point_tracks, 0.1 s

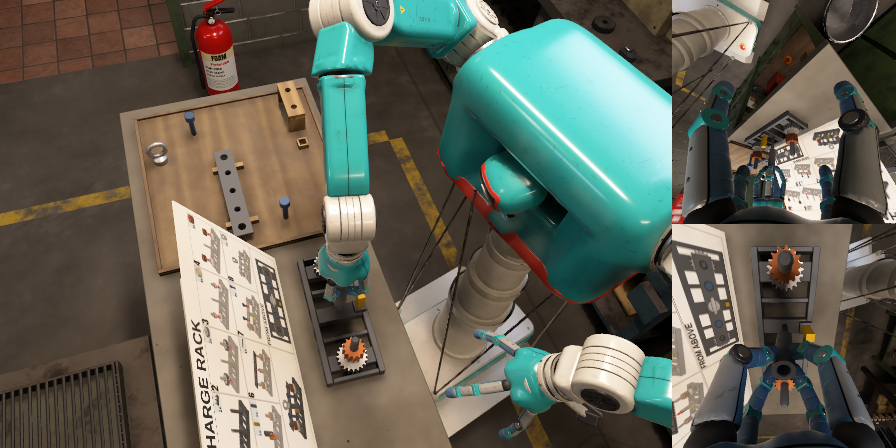R 9 105 953, -4 53 85, 86 45 -24, 17, tips 0 -16 122, 16 0 123, 0 15 122, -15 0 122. L 235 238 824, -38 31 87, 19 95 -25, 126, tips 0 73 123, 73 0 123, 0 -73 123, -73 0 123. Camera 1005, 3 -53 -85
0: (344.0, 249.9, 0.851)
1: (331.0, 278.8, 0.957)
2: (349.6, 289.1, 0.948)
3: (0.000, -0.016, 0.122)
4: (0.016, 0.000, 0.123)
5: (0.000, 0.015, 0.122)
6: (-0.015, 0.000, 0.122)
10: (549.2, 377.2, 0.719)
11: (504.6, 433.1, 0.805)
12: (479.5, 333.3, 0.842)
13: (0.000, 0.073, 0.123)
14: (0.073, 0.000, 0.123)
15: (0.000, -0.073, 0.123)
16: (-0.073, 0.000, 0.123)

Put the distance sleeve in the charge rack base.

0: (344.1, 249.9, 0.853)
1: (334.6, 280.7, 0.957)
2: (345.8, 286.9, 0.952)
3: (0.000, 0.002, 0.111)
4: (-0.006, 0.002, 0.110)
5: (0.000, -0.011, 0.105)
6: (0.007, 0.002, 0.110)
10: (549.1, 377.1, 0.719)
11: (504.6, 433.1, 0.805)
12: (479.4, 333.2, 0.842)
